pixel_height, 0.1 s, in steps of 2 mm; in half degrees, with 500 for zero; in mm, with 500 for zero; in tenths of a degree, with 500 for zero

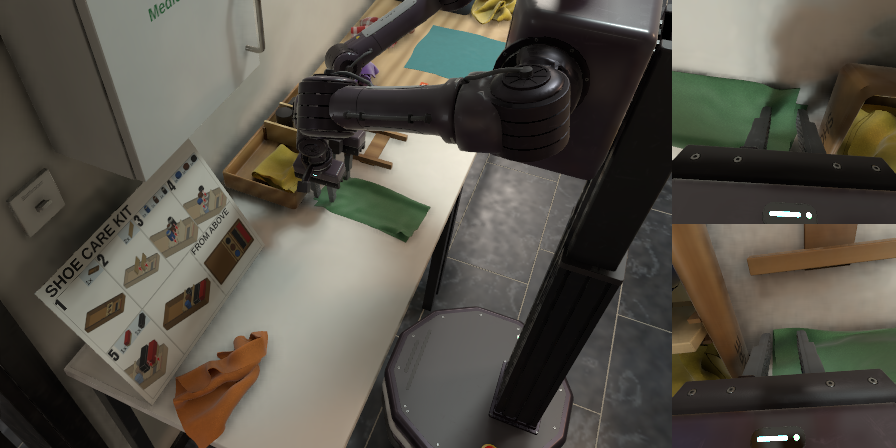R 10 1006 1084, -3 98 -19, 91 -5 -41, 30. L -26 1004 1005, 11 98 16, -91 4 41, 29. Base. Camera 1781, 0 74 67, 100 0 0

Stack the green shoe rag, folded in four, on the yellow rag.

R339173385500500500501 L324194387500500500500 B500500500
